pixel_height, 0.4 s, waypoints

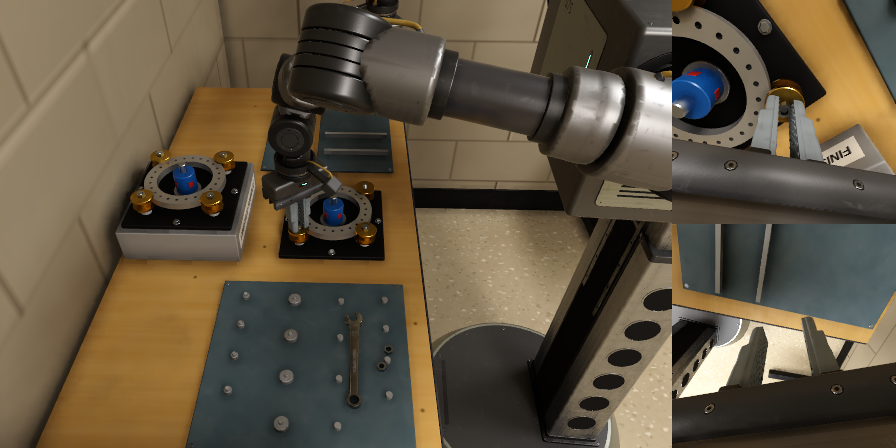R 97 567 1132, 0 100 -1, -41 0 91, 36. L -69 672 727, 0 100 1, -81 0 -59, 12. Base. Camera 727, 0 68 73, 100 0 0

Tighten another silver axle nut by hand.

R377067160 L297221056500602500488 B500500500
